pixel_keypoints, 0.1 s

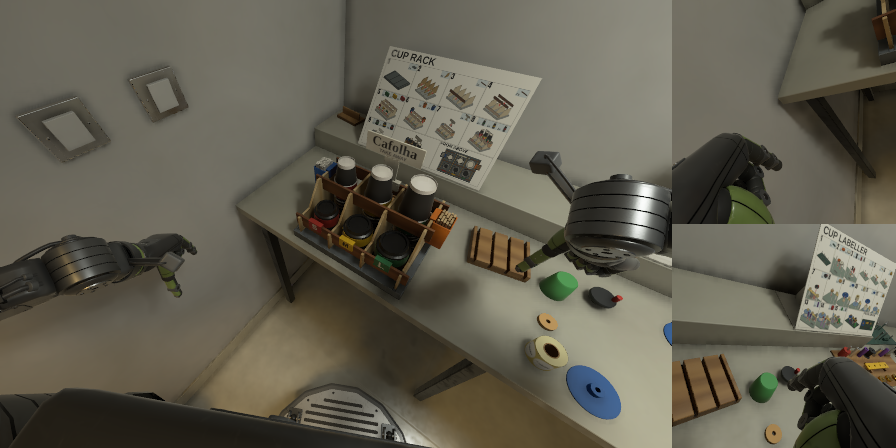R 375 59 442, 1 51 86, 97 -22 12, 71, tips 15 -12 123, 15 104 124, 6 44 74, -10 40 66, -22 39 60. L -334 102 568, 0 64 77, 3 77 -64, 61, tips 15 5 125, 15 -99 126, 6 -43 74, -10 -40 66, -21 -39 60. Base. Head 8 50. Camera 599, 0 -64 -77

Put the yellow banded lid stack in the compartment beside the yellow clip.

R815504484719567487764547489t500500500i500502500m500500500r500500500l500501500 L320518501344590504355546497t501501500m500500500l500500499 B500500500
